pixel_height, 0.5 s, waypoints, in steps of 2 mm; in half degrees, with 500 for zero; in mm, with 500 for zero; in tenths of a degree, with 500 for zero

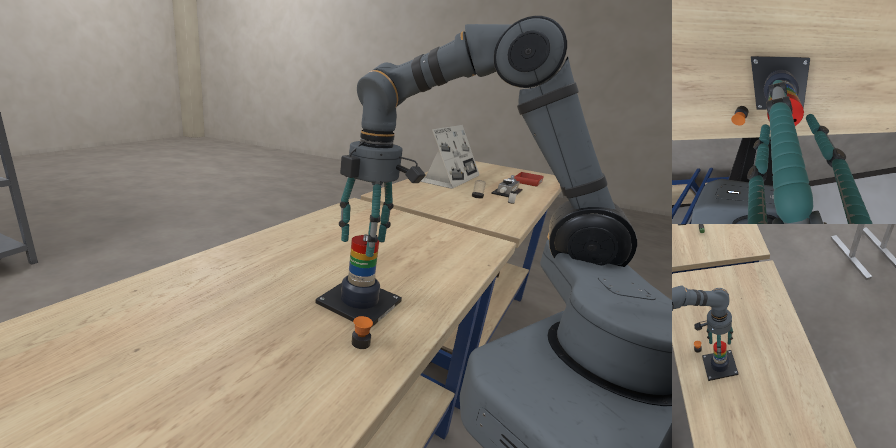R 83 311 712, -1 100 0, -12 0 99, 76. Base. Camera 1323, 2 36 93, 100 -7 0

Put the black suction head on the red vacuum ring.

R369230530500495500478
